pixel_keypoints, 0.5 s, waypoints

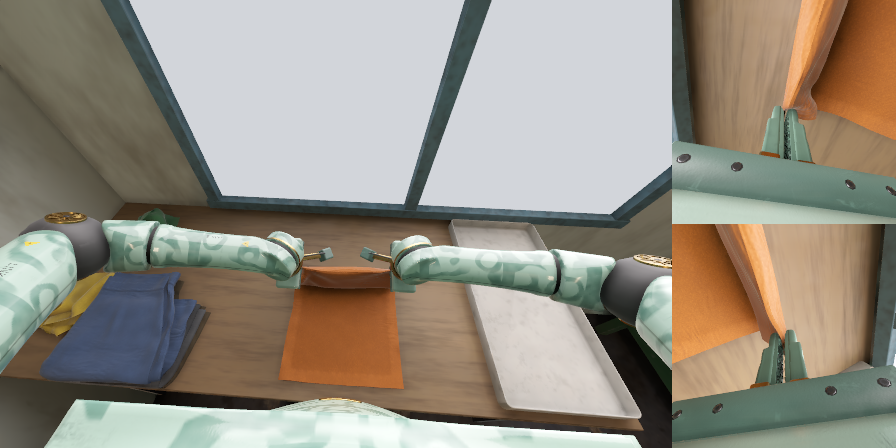R 152 123 656, 3 27 96, 6 -96 27, 5. L -102 117 664, 2 27 96, -5 96 -27, 3. Base. Head 3 50. Camera 1481, 0 -64 -77

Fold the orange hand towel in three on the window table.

R564520559554535554554526549 L457514558465529553464521548 B500500500
